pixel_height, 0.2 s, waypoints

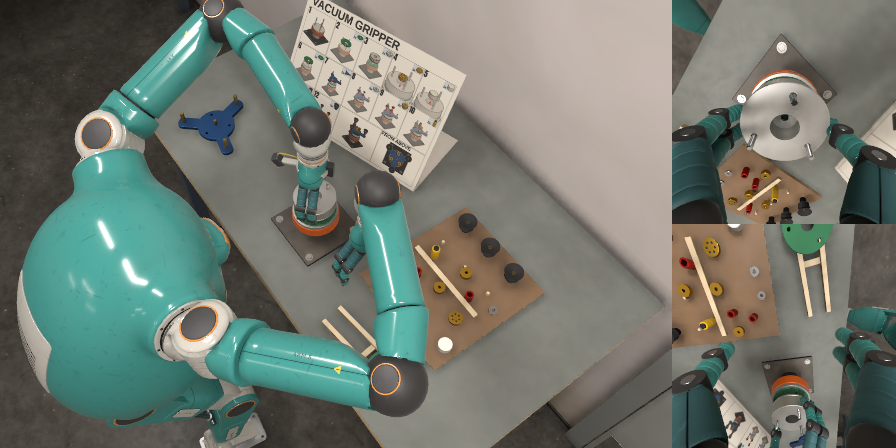R 61 1108 577, -1 100 0, -87 0 -50, 112, tips 0 -65 146, 12 64 147, -12 64 147. L -50 1163 754, 0 100 0, 27 0 96, 84, tips 0 52 145, 12 -49 147, -12 -49 147. Base. Camera 1284, 0 86 51, 100 0 0

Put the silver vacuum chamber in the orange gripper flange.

R370259175500500500501t500500500i500500500m500500500 L314199113500500500486t500476498i500519499m500518499 B500500500
